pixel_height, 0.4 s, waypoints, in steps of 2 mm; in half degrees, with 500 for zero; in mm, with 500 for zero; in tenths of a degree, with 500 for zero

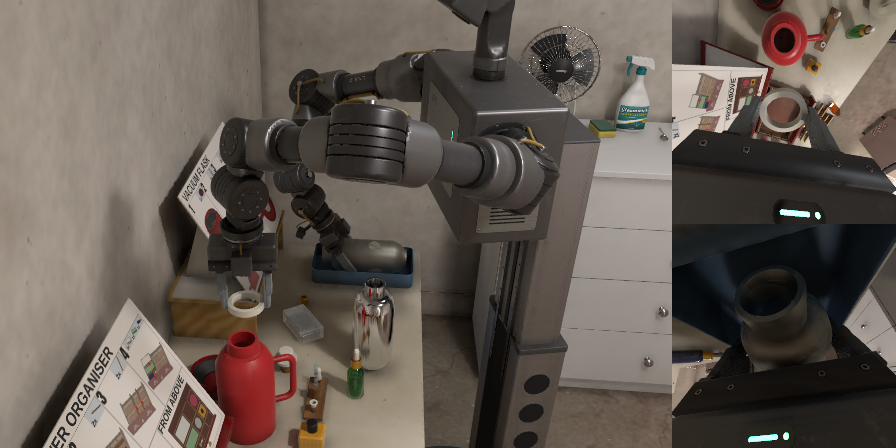R 58 1062 1648, 57 82 -4, 7 0 100, 102. L -145 733 1005, 0 100 0, 100 0 4, 61. Base. Camera 1955, 1 50 87, 100 -1 0

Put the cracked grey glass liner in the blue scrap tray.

R350252455500500500504 L245298611500501499494 B500500500
